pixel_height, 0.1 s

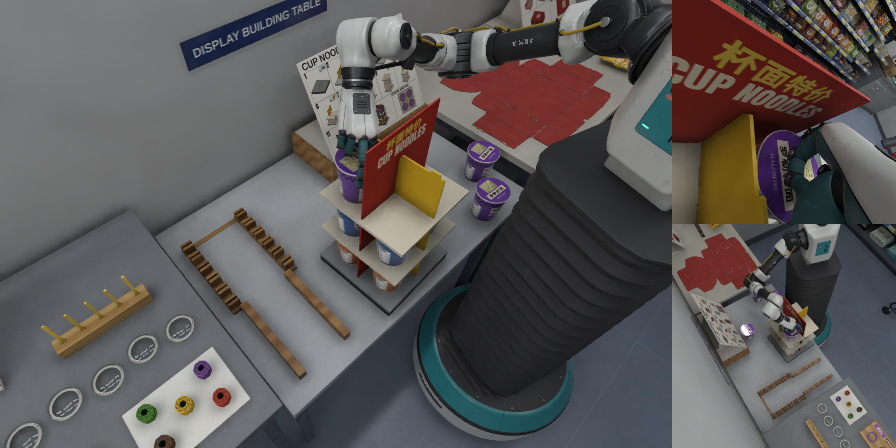R 40 595 620, -17 99 -3, 17 0 -99, 61, tips 12 4 124, 19 35 73, 4 125 121, -10 40 66, -21 39 59. Base. Camera 975, 0 80 60, 100 0 0

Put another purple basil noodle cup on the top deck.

R356154384500500500499t500500500i500500500m500500500r500500499l500500500 B500500500
